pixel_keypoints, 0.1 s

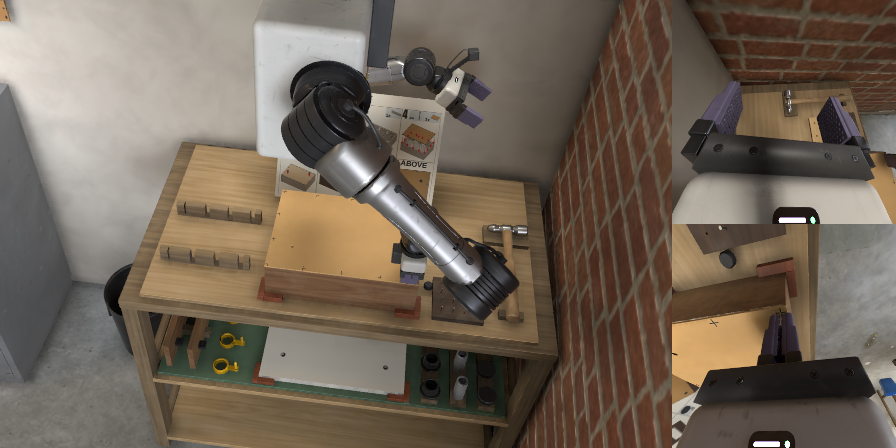R 168 121 1654, -5 69 72, -11 72 -69, 2. L 342 -280 1727, 84 51 19, -30 72 -62, 94. Base. Camera 1416, 5 -69 -73

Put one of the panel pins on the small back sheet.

R579526500572569504572587497 L601283500
